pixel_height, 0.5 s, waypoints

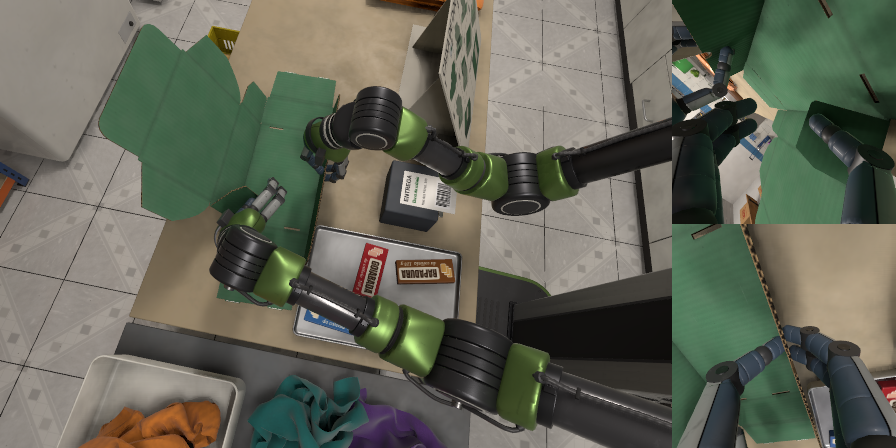R 9 671 364, -5 100 2, 93 5 -35, 0, tips 0 -6 144, 12 6 146, -12 10 146. L -112 651 291, 19 53 83, -74 63 -23, 52, tips 0 35 146, 12 -35 146, -12 -35 147. Base. Camera 727, 5 94 34, 100 -5 0

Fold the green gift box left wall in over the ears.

R322170052500500500501t500519490i500483491m500477488 L260190074500502500501t500500499i500501500m500501500 B500500500
